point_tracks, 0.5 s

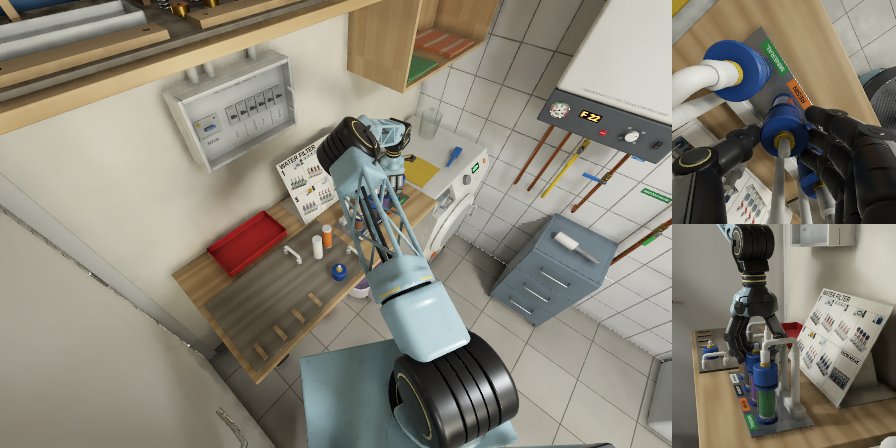R 225 -167 1274, 1 62 78, 15 78 -61, 53, tips 0 -39 176, 30 33 178, 0 38 178, -30 33 178. Camera 1046, 0 -62 -78
0: (389.8, 163.9, 1.180)
1: (383.8, 179.4, 1.297)
2: (388.0, 191.0, 1.252)
3: (0.000, -0.039, 0.176)
4: (0.030, 0.033, 0.178)
5: (0.000, 0.038, 0.178)
6: (-0.030, 0.033, 0.178)

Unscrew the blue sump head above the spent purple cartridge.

0: (389.9, 163.6, 1.180)
1: (384.3, 180.5, 1.292)
2: (387.8, 189.3, 1.257)
3: (0.000, -0.012, 0.168)
4: (0.030, 0.022, 0.175)
5: (0.000, 0.019, 0.174)
6: (-0.030, 0.021, 0.175)
